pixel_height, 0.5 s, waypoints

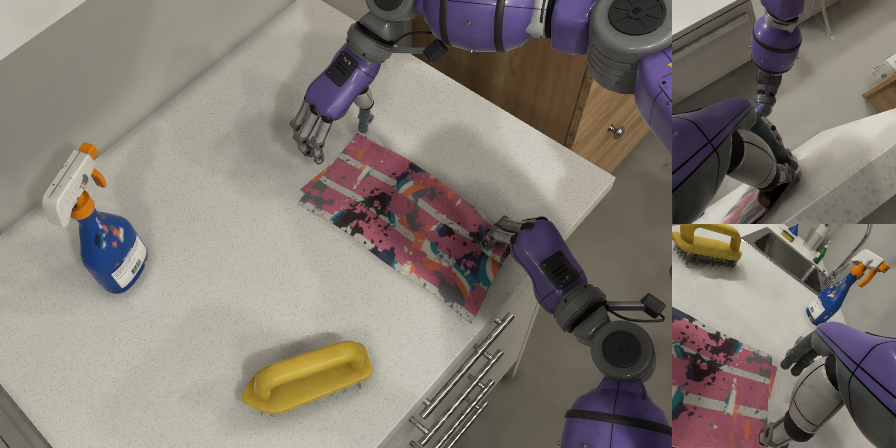R -69 828 640, -9 100 -4, -79 -10 -61, 70, tips 15 4 124, 21 89 125, 4 89 125, -13 90 122. L 153 858 490, -41 64 65, 34 77 -54, 0, tips 14 -42 124, 21 -49 125, 3 -48 126, -12 -47 122. Camera 883, -8 85 51, 100 9 0

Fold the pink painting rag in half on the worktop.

R327155037509512494501t500499500i500500500m500500500r500500500 L507232025500500500501t507460475i496525486m503513492
